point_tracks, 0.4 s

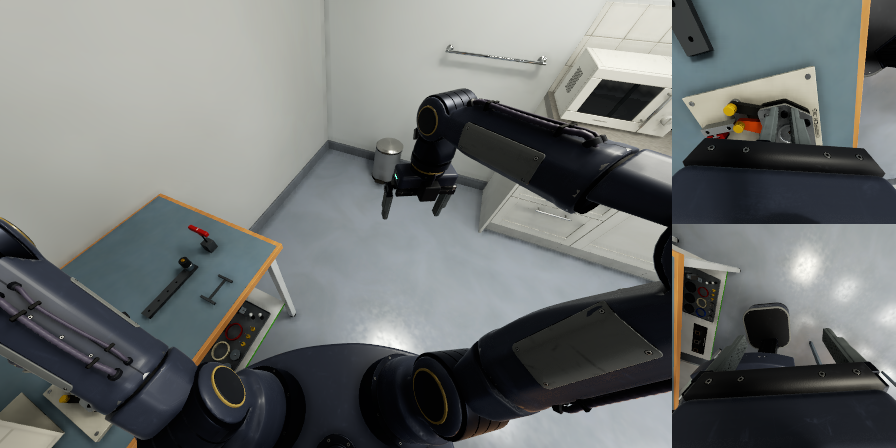R 173 -29 541, 0 63 78, 100 -6 5, 110. L -561 369 627, 0 63 78, 73 53 -43, 16. Base. Camera 774, 0 -63 -78
0: (425.7, 168.3, 0.448)
1: (382.2, 212.1, 0.538)
2: (437.6, 208.8, 0.545)
10: (87.6, 352.4, 0.534)
11: (126.9, 366.7, 0.620)
12: (122.2, 356.0, 0.635)
base: (0.000, 0.000, 0.000)

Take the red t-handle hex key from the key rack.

0: (425.6, 168.3, 0.448)
1: (382.1, 212.1, 0.538)
2: (437.5, 208.8, 0.545)
10: (82.3, 342.8, 0.520)
11: (126.4, 364.5, 0.598)
12: (116.1, 342.1, 0.630)
